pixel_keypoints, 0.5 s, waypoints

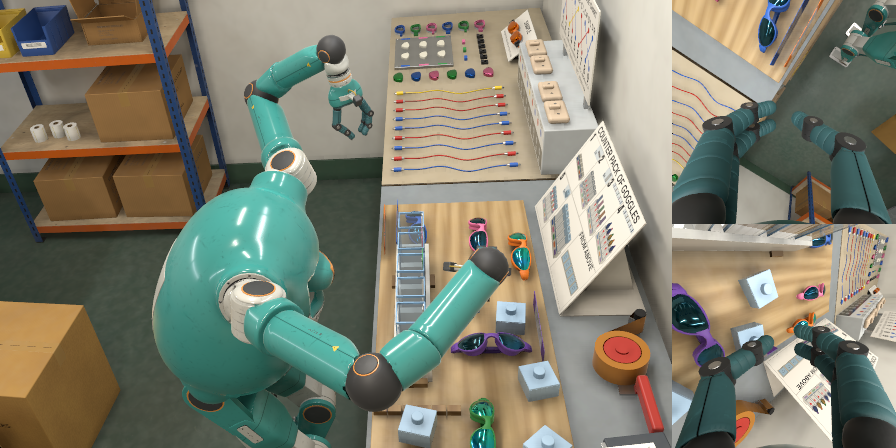R 314 105 1511, 18 12 98, 7 -99 11, 22, tips 0 -20 145, 12 19 146, -12 19 147. L 54 -243 1886, 28 77 57, -87 45 -18, 16, tips 0 17 145, 12 -16 146, -12 -16 147. Base. Camera 1220, -11 -79 -60

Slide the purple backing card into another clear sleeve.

R682609488687633484668611490t500501500i500500500m500500500 L507301500514364500524357499t500500500i500501500m500500500 B500500500
